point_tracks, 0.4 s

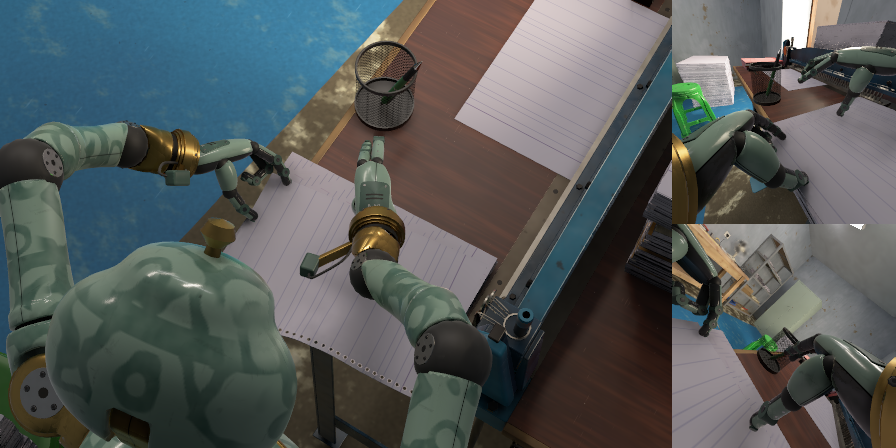R 42 -50 1395, 4 -5 100, 5 -100 -5, 81, tips 13 -10 103, 18 89 104, 3 90 105. L -89 -36 1427, 55 72 42, -63 69 -35, 34, tips 12 -8 105, 13 -73 105, 5 -37 62. Camera 1309, -1 -42 -91
0: (367.3, 184.9, 1.275)
1: (366.4, 223.4, 1.398)
2: (370.5, 143.8, 1.393)
3: (0.013, -0.010, 0.103)
4: (0.018, 0.089, 0.104)
5: (0.003, 0.090, 0.105)
10: (210.2, 125.2, 1.377)
11: (252.3, 209.7, 1.418)
12: (279.7, 181.2, 1.436)
13: (0.012, -0.008, 0.105)
14: (0.013, -0.073, 0.105)
15: (0.005, -0.037, 0.062)

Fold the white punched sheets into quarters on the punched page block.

0: (367.8, 184.3, 1.277)
1: (366.8, 222.9, 1.399)
2: (370.9, 143.4, 1.394)
3: (0.012, -0.011, 0.104)
10: (211.8, 125.7, 1.381)
11: (256.7, 206.5, 1.424)
12: (276.3, 186.6, 1.438)
13: (0.013, -0.019, 0.104)
14: (0.013, -0.063, 0.105)
15: (0.005, -0.037, 0.057)
